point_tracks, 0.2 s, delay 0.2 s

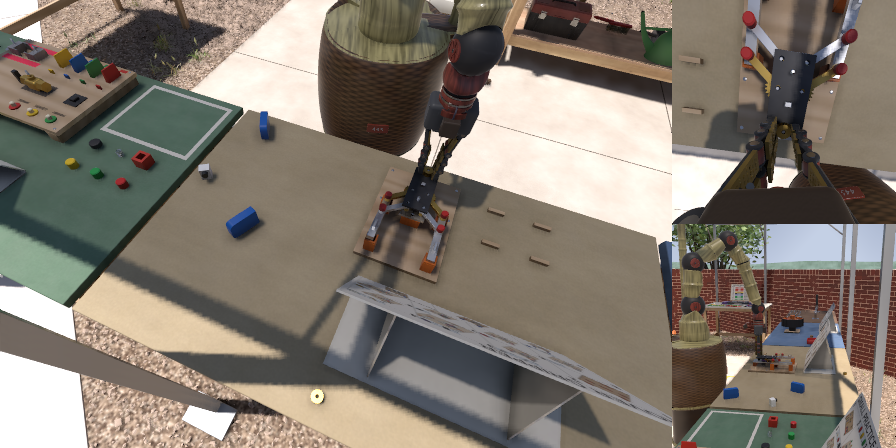R 218 -133 773, -4 55 83, -98 -19 8, 20. Base. Camera 1501, 4 -55 -83
0: (444.9, 124.6, 0.673)
1: (437.3, 167.2, 0.771)
2: (420.3, 164.3, 0.775)
base: (0.000, 0.000, 0.000)

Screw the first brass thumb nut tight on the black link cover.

0: (444.7, 124.6, 0.674)
1: (432.0, 170.6, 0.766)
2: (425.2, 161.0, 0.782)
